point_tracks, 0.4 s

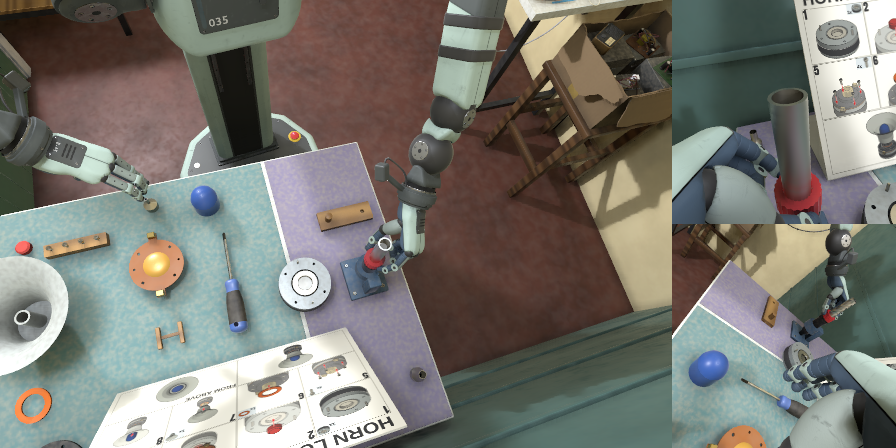R -355 -69 638, -10 35 93, 99 13 6, 81, tips 13 -10 103, 18 89 104, 3 89 105, -11 90 102. L 72 59 716, -67 51 54, -45 -86 26, 19, tips 13 -18 104, 12 -60 105, 5 -38 52, -8 -36 46. Base. Camera 807, 10 -34 -93
0: (71.5, 137.5, 0.526)
1: (76.9, 174.5, 0.635)
2: (142.3, 183.4, 0.641)
3: (0.013, -0.010, 0.103)
4: (0.018, 0.089, 0.104)
5: (0.003, 0.089, 0.105)
6: (-0.011, 0.090, 0.102)
10: (429.7, 221.6, 0.651)
11: (370.6, 247.1, 0.721)
12: (381.0, 266.2, 0.711)
13: (0.013, -0.018, 0.104)
14: (0.012, -0.060, 0.105)
15: (0.005, -0.038, 0.052)
16: (-0.008, -0.036, 0.046)
base: (0.000, 0.000, 0.000)

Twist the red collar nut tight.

0: (71.2, 137.8, 0.526)
1: (76.7, 174.7, 0.635)
2: (142.1, 183.5, 0.641)
10: (435.2, 234.2, 0.644)
11: (374.5, 251.0, 0.719)
12: (377.4, 263.4, 0.711)
13: (0.013, -0.035, 0.100)
14: (0.015, -0.043, 0.101)
16: (-0.008, -0.036, 0.047)
